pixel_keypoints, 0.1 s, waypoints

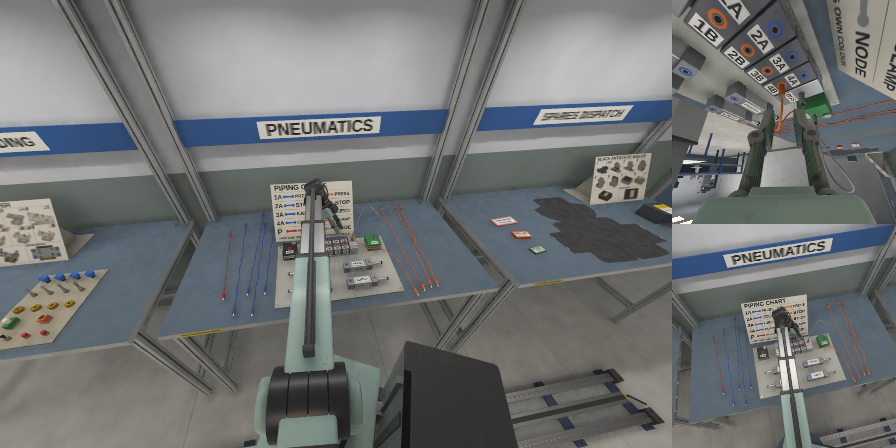R 15 22 1069, 48 78 41, 37 -60 71, 25. Base. Camera 852, 0 -76 -65

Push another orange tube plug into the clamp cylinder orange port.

R502481440511515464511505467 B500500500
